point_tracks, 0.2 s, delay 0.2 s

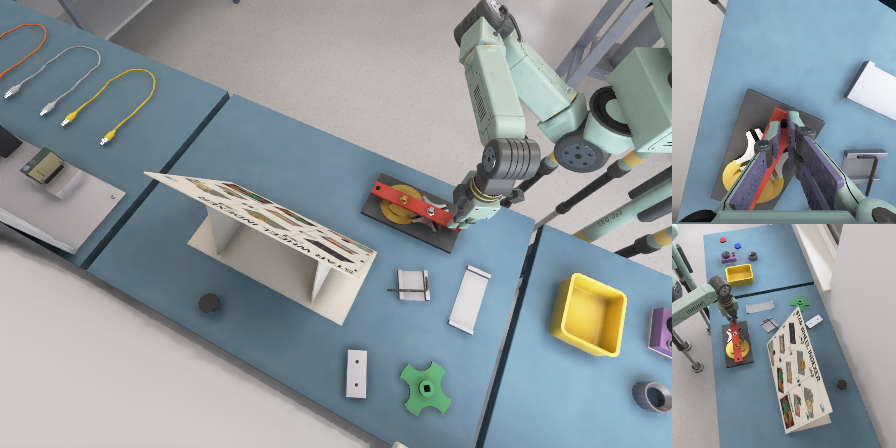R 288 -10 790, -2 40 92, -5 92 -40, 8. Base. Camera 776, 2 -40 -92
0: (478.4, 194.3, 0.680)
1: (457.1, 213.3, 0.795)
2: (458.2, 224.1, 0.784)
base: (0.000, 0.000, 0.000)

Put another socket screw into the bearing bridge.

0: (478.5, 193.5, 0.681)
1: (459.0, 213.5, 0.796)
2: (456.4, 222.9, 0.786)
